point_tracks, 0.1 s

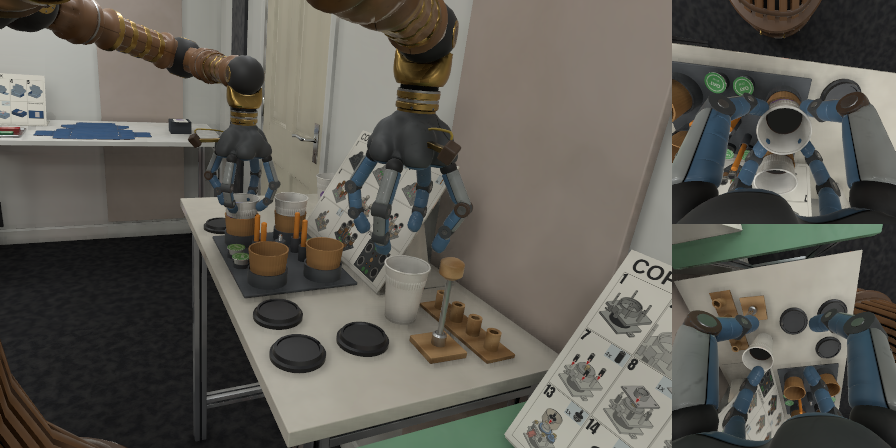R 98 11 744, -8 94 33, -87 -23 44, 101, tips 0 -60 179, 60 0 178, 0 60 179, -60 0 178. L -219 -53 1144, -9 94 33, -97 -16 20, 69, tips 0 44 178, 43 0 178, 0 -44 177, -44 0 178. Base. Camera 453, 9 -94 -33
0: (409.8, 152.2, 0.705)
1: (437.9, 240.1, 0.718)
2: (363.7, 221.4, 0.771)
3: (0.000, -0.060, 0.179)
4: (0.060, 0.000, 0.178)
5: (0.000, 0.060, 0.179)
6: (-0.060, 0.000, 0.178)
10: (242.2, 149.3, 1.105)
11: (223.3, 197.5, 1.153)
12: (258.7, 203.2, 1.135)
13: (0.000, 0.044, 0.178)
14: (0.043, 0.000, 0.178)
15: (0.000, -0.044, 0.177)
16: (-0.044, 0.000, 0.178)
base: (0.000, 0.000, 0.000)

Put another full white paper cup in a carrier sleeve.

0: (409.7, 152.1, 0.705)
1: (437.9, 240.0, 0.718)
2: (363.7, 221.4, 0.771)
3: (0.000, -0.061, 0.179)
6: (-0.061, 0.000, 0.178)
10: (242.3, 149.5, 1.104)
11: (223.0, 197.6, 1.153)
12: (259.2, 203.5, 1.134)
13: (0.000, 0.046, 0.178)
14: (0.044, 0.000, 0.178)
15: (0.000, -0.045, 0.177)
16: (-0.045, 0.000, 0.178)
